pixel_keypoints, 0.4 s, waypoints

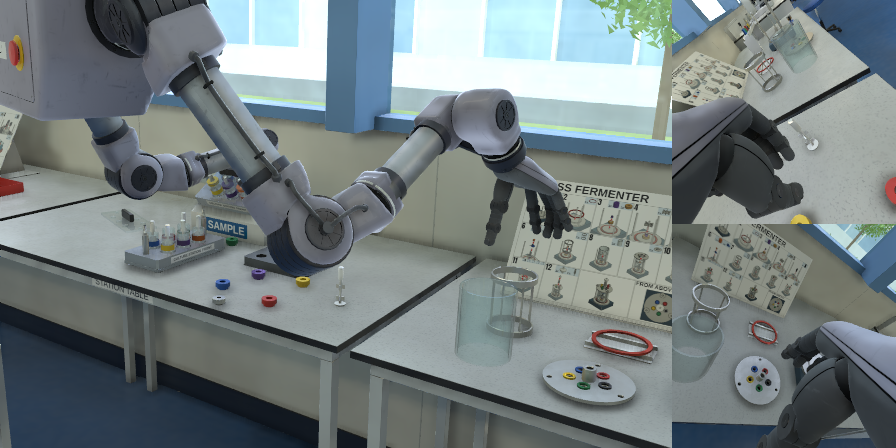R 290 15 1163, -3 96 27, 84 -12 53, 96, tips 15 -12 123, 26 105 124, 5 106 125, -16 106 122, -40 102 103. L -86 41 1675, 5 97 23, -93 -3 35, 24, tips 15 -27 125, 22 -67 126, 5 -66 125, -11 -40 66, -27 -38 59. Base. Camera 1425, 3 -96 -27

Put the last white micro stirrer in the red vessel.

R686402500652520500703506500t500500500i500500500m500500500r500500500l500500500 L494464474486541477507543474t500500500i500500500m500500500r500500500l500500500 B500500500
